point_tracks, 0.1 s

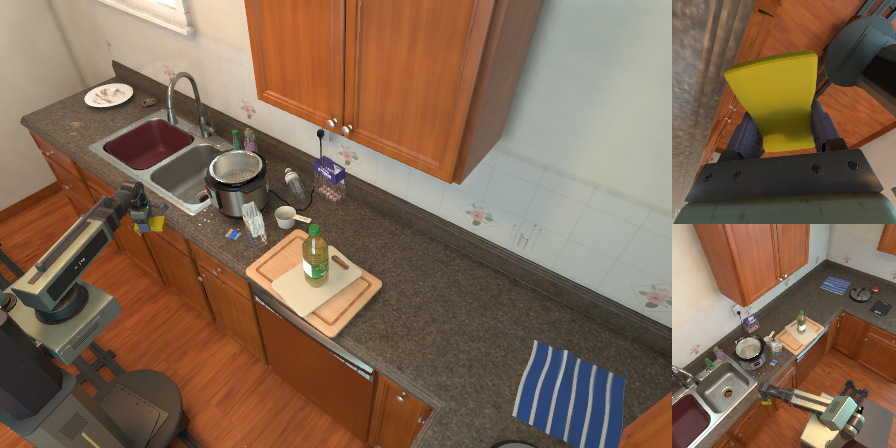R -775 -4 1824, 0 70 71, 10 71 -70, 58. Base. Camera 2273, 0 -70 -71
0: (136.8, 200.5, 1.738)
1: (147.9, 215.4, 1.851)
2: (144.2, 228.9, 1.797)
base: (0.000, 0.000, 0.000)

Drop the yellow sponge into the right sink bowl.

0: (136.7, 200.6, 1.737)
1: (147.8, 215.5, 1.849)
2: (144.1, 228.8, 1.796)
base: (0.005, 0.023, 0.013)
